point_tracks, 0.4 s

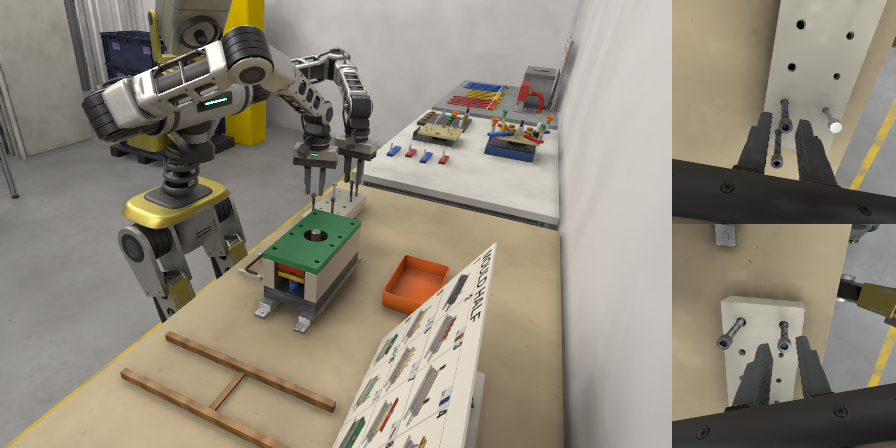R -58 -92 1159, -7 88 46, -99 -11 7, 24. L 49 -130 1251, -7 88 47, -89 -26 37, 25. Base. Camera 1436, 6 -88 -47
0: (315.5, 145.8, 1.103)
1: (321.7, 189.8, 1.157)
2: (305.3, 188.1, 1.160)
10: (355.5, 138.1, 1.194)
11: (344.9, 176.6, 1.259)
12: (358.8, 180.0, 1.242)
base: (0.000, 0.000, 0.000)

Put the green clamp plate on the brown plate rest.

0: (315.9, 130.4, 1.059)
1: (322.8, 176.2, 1.117)
2: (305.6, 175.6, 1.114)
10: (355.7, 131.8, 1.186)
11: (345.0, 170.8, 1.251)
12: (359.1, 174.3, 1.235)
